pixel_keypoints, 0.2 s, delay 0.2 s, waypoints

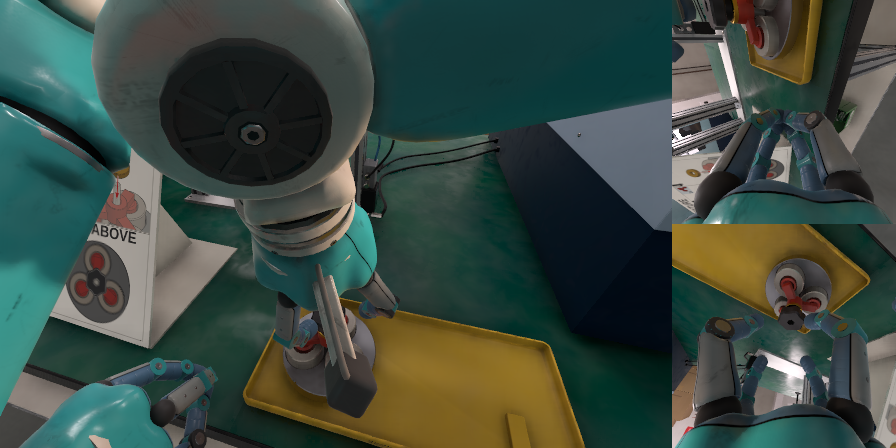R -6 61 272, 10 53 84, -87 -37 34, 62, tips 0 -37 123, 37 0 123, 0 38 123, -38 0 123. L -127 148 268, 20 4 98, 58 80 -15, 0, tips 0 5 122, 5 0 124, 0 -5 124, -4 0 124. Base. Head 12 36. Camera 331, 0 -81 -59

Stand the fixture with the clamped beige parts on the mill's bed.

R474494485538617509453574486t500500500i500500500m500499500r500500500 L211887500368752501357723500t500471474i459500455m500542454r541500455 B500500500 E498500
